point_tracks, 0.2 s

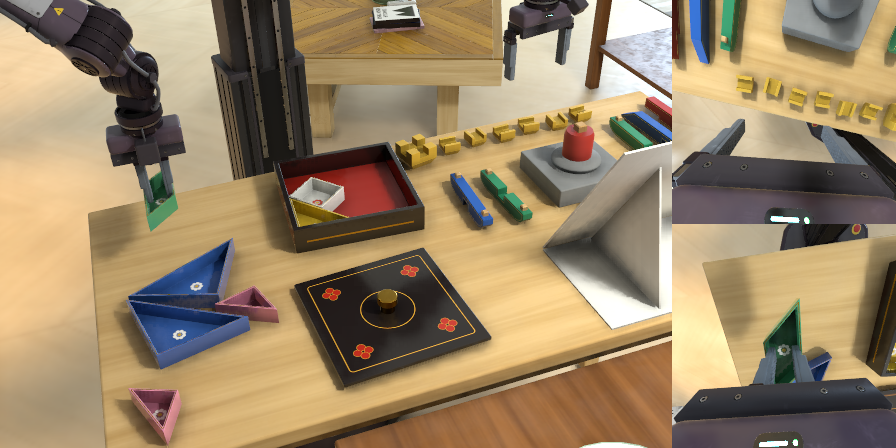R -285 -52 1225, 7 80 60, 96 -21 17, 22. L 382 -304 1458, 7 80 60, -90 31 -32, 110. Base. Camera 1557, -7 -80 -60
0: (141.5, 125.4, 1.153)
1: (144.8, 193.3, 1.221)
2: (171.2, 187.9, 1.229)
10: (540.5, 3.4, 1.386)
11: (506.6, 72.6, 1.438)
12: (561.7, 56.0, 1.479)
base: (0.000, 0.000, 0.000)

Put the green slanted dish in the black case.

0: (177.7, 125.2, 1.140)
1: (178.3, 196.0, 1.204)
2: (205.8, 186.2, 1.221)
10: (541.0, 3.7, 1.386)
11: (506.9, 72.9, 1.437)
12: (562.1, 56.3, 1.478)
